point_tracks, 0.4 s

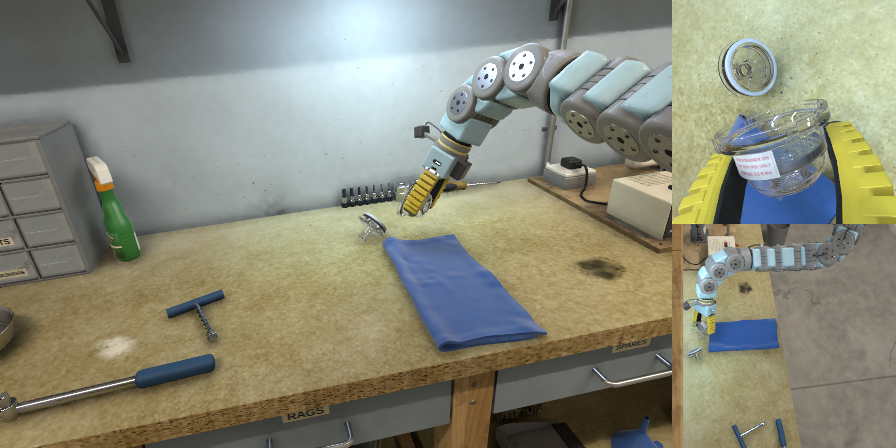R 174 -36 886, -37 80 48, 57 -21 79, 63. Base. Camera 444, -8 -90 -43
0: (446.3, 155.7, 0.828)
1: (409.4, 209.3, 0.853)
2: (425.9, 202.2, 0.918)
base: (0.000, 0.000, 0.000)

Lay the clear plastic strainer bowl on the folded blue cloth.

0: (448.8, 157.6, 0.818)
1: (412.1, 211.3, 0.846)
2: (426.9, 204.8, 0.905)
